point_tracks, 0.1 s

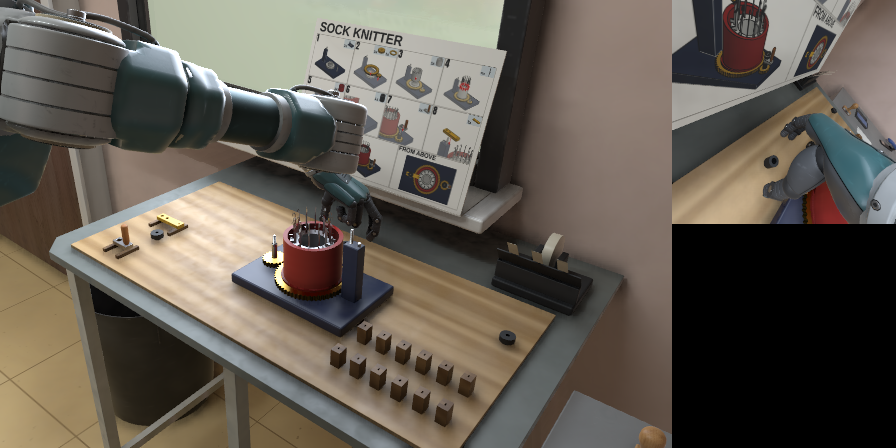R 22 9 1181, -4 88 47, 96 16 -22, 78, tips 16 0 125, 24 90 125, 6 95 125, -10 40 66, -21 39 60. Base. Camera 636, 4 -88 -48
0: (349.4, 171.5, 1.124)
1: (322.7, 223.7, 1.192)
2: (370.7, 231.8, 1.170)
3: (0.016, 0.000, 0.125)
4: (0.024, 0.090, 0.125)
5: (0.006, 0.095, 0.125)
6: (-0.010, 0.040, 0.066)
7: (-0.021, 0.039, 0.060)
base: (0.000, 0.000, 0.000)

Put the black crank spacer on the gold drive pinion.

0: (348.4, 183.6, 1.136)
1: (326.3, 235.4, 1.202)
2: (364.9, 242.0, 1.184)
3: (0.015, 0.011, 0.125)
4: (0.024, 0.079, 0.125)
5: (0.006, 0.082, 0.125)
